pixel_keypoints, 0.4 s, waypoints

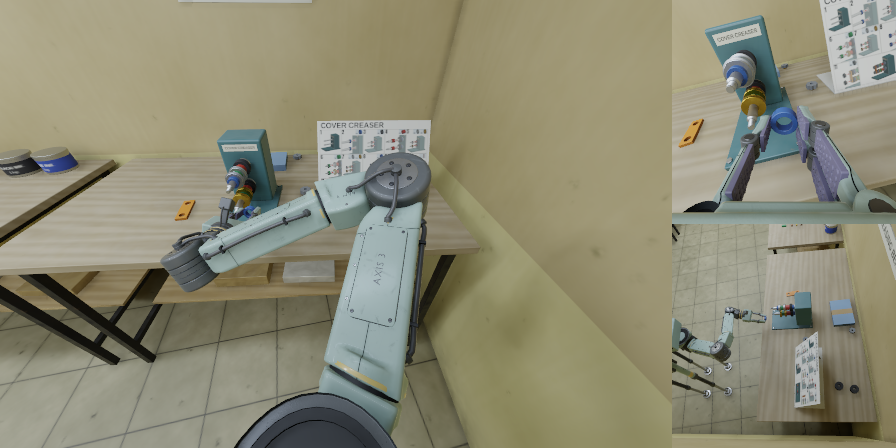R -239 -25 609, 2 -38 92, 98 21 7, 32. Base. Head -12 40. Camera 505, 0 -76 -64

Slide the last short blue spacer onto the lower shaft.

R377539567386500542402499539 B500500500
